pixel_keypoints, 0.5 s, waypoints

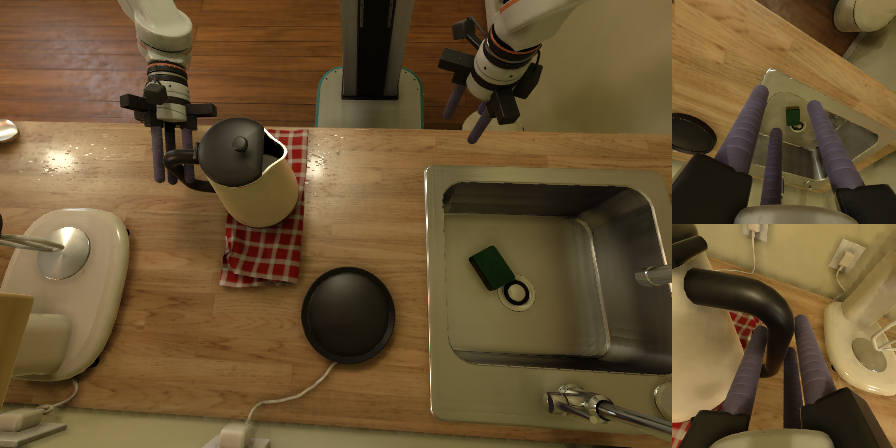R -287 -83 596, 4 100 5, -49 6 -87, 37. L 231 -181 587, 5 29 96, 80 -59 14, 55. Camera 1601, -5 -29 -96

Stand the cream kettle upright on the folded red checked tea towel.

R341339544351437516341436572 L659269500646328500616360500
